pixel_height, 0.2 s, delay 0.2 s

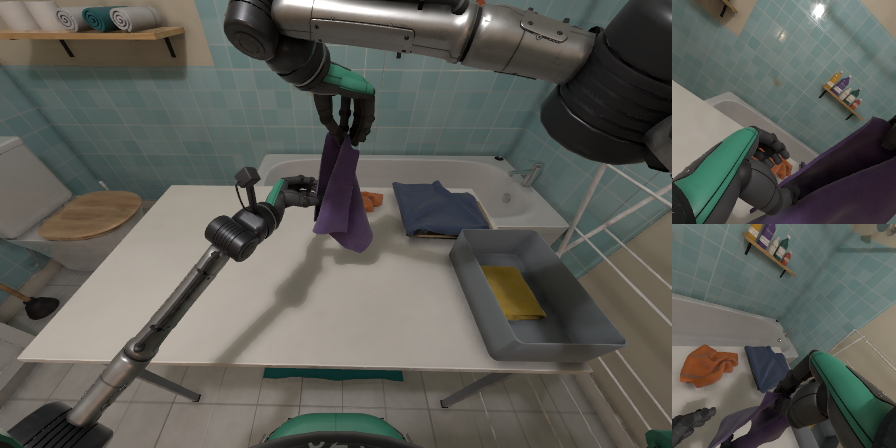R 15 184 415, 13 98 12, 73 -18 66, 0, tips 13 37 123, 21 49 125, 6 53 127, -13 47 121, -28 49 109. L -37 318 425, 88 26 40, 42 -1 -91, 38, tips 15 -20 124, 21 -74 125, 4 -74 125, -12 -74 122, -28 -76 109. Base. Head 0 41. Camera 573, 0 70 71, 100 0 0

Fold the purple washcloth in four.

R343135389500500500500t509541476i497474486m499484492r500500500l500501500 L319199232496499508500t500500500i500501500m500500500r500500500l500500500 B500500500
